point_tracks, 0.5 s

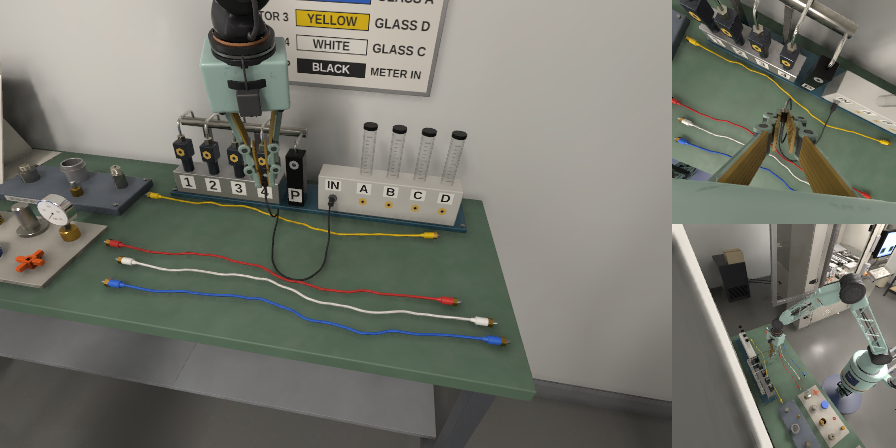R -140 -98 687, -4 63 78, 99 -9 12, 12. Base. Camera 508, 3 -79 -61
0: (254.6, 120.1, 0.593)
1: (254.6, 173.3, 0.685)
2: (271.2, 172.2, 0.689)
base: (0.000, 0.000, 0.000)

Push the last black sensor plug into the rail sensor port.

0: (277.2, 116.9, 0.633)
1: (280.0, 167.0, 0.727)
2: (289.5, 168.0, 0.725)
